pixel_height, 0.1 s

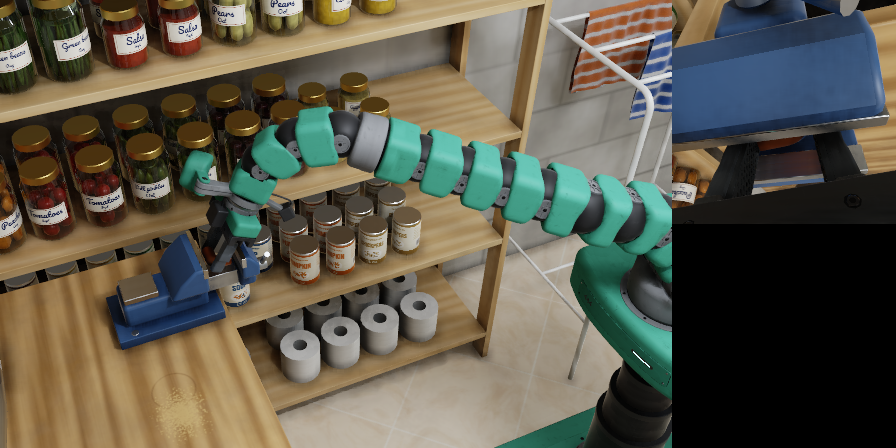R -219 1000 1061, -46 88 -12, 40 8 -91, 40. Camera 1101, 0 66 75, 100 0 0

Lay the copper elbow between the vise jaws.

R212259090501500498490
